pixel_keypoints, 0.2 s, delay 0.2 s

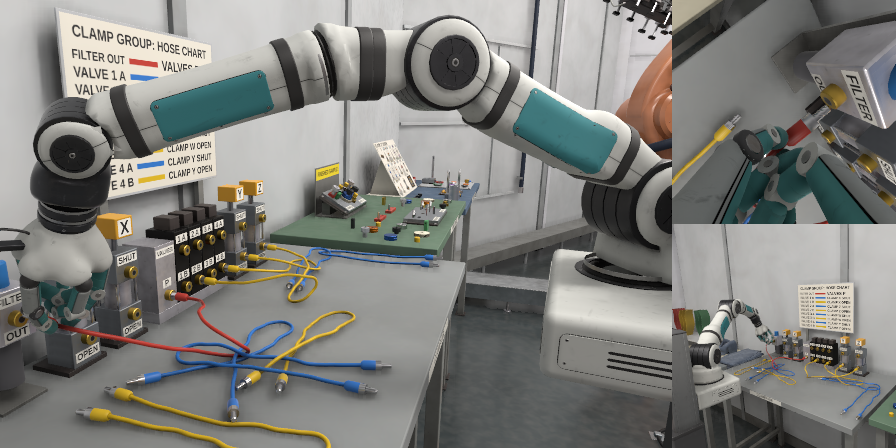R -354 120 642, -33 83 45, 32 -35 88, 16, tips 0 -8 148, -20 7 93, 16 22 147, -8 11 149, 12 4 124. Base. Camera 393, 1 -98 -22

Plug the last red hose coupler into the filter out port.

R230524500215645510228633490t500502498i500500501m500500500r504494496l500500500 B500500500
